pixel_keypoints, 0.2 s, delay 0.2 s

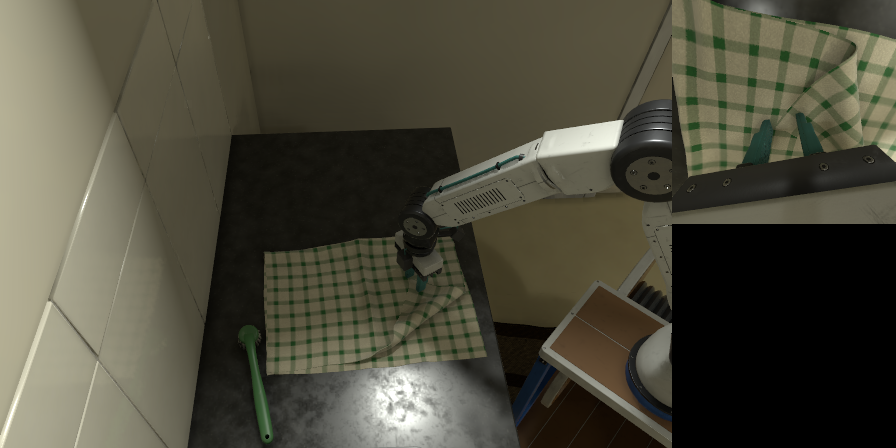R 178 124 1290, 4 65 76, 48 65 -59, 33. Camera 1096, -3 -63 -77

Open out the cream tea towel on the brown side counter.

R582534498573572497584594500
